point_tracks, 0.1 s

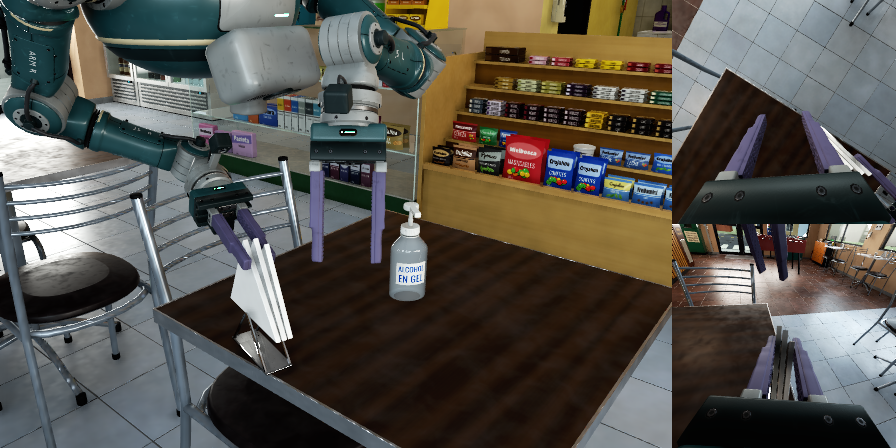R -105 43 771, 51 61 -61, -84 20 -51, 23. L 12 30 645, -2 100 2, -100 -2 6, 52. Camera 1221, 0 -93 -36
0: (219.2, 201.7, 0.843)
1: (269.7, 251.9, 0.782)
2: (240.0, 259.3, 0.760)
10: (347.8, 140.8, 0.643)
11: (313.0, 249.7, 0.648)
12: (378.6, 251.2, 0.643)

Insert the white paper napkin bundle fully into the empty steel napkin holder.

0: (220.2, 213.8, 0.851)
1: (262.7, 266.8, 0.784)
2: (248.9, 270.4, 0.773)
10: (347.8, 140.8, 0.643)
11: (312.9, 249.6, 0.648)
12: (378.5, 251.2, 0.643)
